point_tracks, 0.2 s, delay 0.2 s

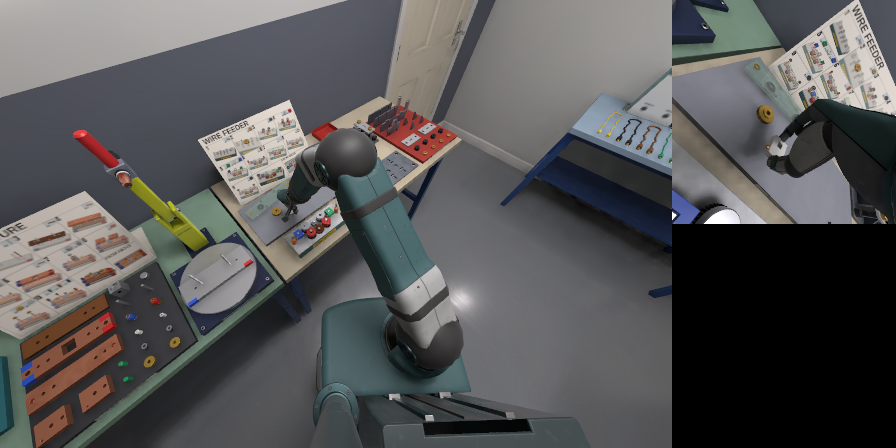R -180 -62 911, 12 44 89, -73 -57 38, 15, tips 15 26 124, 15 68 125, 6 45 63. Base. Head -2 57. Camera 804, 0 -54 -84
0: (281.0, 191.1, 0.805)
1: (293.7, 210.2, 0.905)
2: (288.0, 205.5, 0.918)
3: (0.015, 0.026, 0.124)
4: (0.015, 0.068, 0.125)
5: (0.006, 0.045, 0.063)
base: (0.000, 0.000, 0.000)
head: (-0.027, 1.000)

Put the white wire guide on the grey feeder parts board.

0: (282.1, 197.2, 0.834)
1: (292.9, 213.9, 0.938)
2: (289.7, 211.3, 0.945)
3: (0.016, 0.037, 0.121)
4: (0.017, 0.058, 0.122)
